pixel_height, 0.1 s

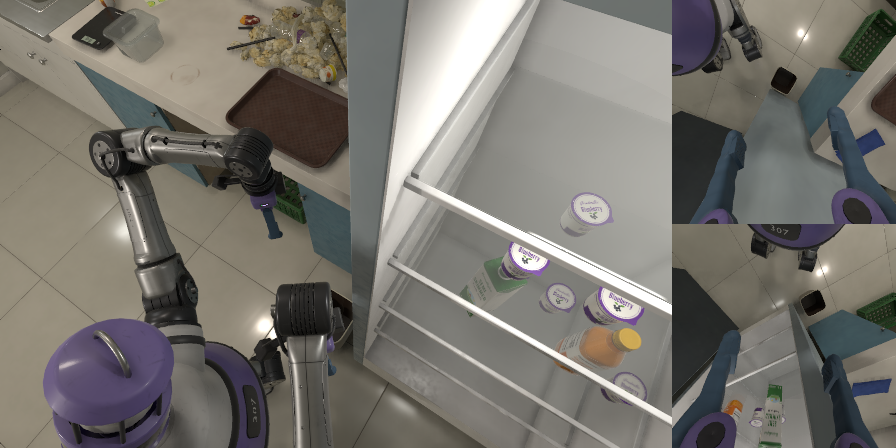R -59 722 136, 2 100 1, -21 0 98, 100. L -176 761 419, 0 100 0, -21 0 98, 100. Camera 1010, -4 89 45, 100 4 0

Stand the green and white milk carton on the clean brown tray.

R329343287505495491500 L271211250
